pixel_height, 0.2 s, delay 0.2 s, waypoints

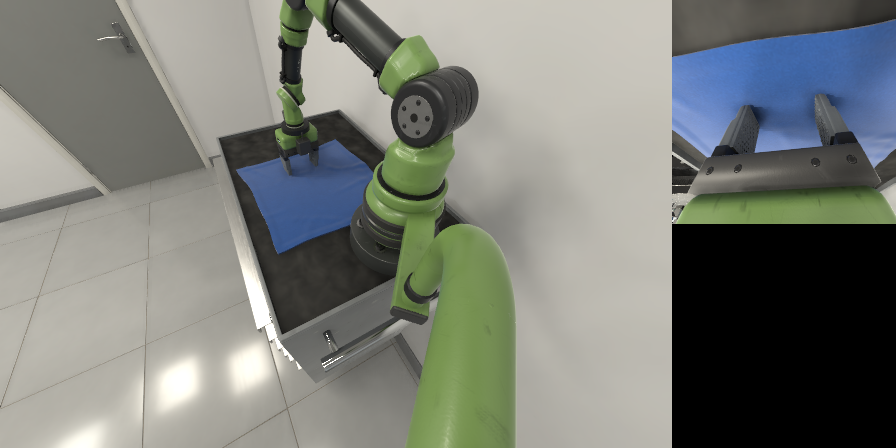R -100 385 533, 0 100 0, 85 0 52, 70. Camera 401, 0 78 63, 100 0 0

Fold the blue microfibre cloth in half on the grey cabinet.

R303153015500510500500
